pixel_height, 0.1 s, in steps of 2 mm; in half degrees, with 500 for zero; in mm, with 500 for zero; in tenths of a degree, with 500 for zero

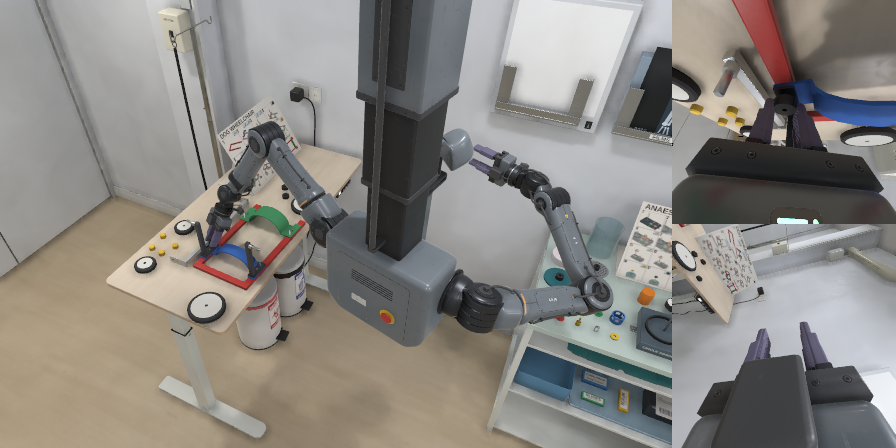R 447 893 1354, -71 -6 70, 6 -100 -3, 44. L -480 1290 1381, -41 87 -29, 58 0 -81, 29. Base. Camera 2228, 0 66 75, 100 1 0

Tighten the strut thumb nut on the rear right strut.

R475154667500500500500 L211240469499538500494 B500500500
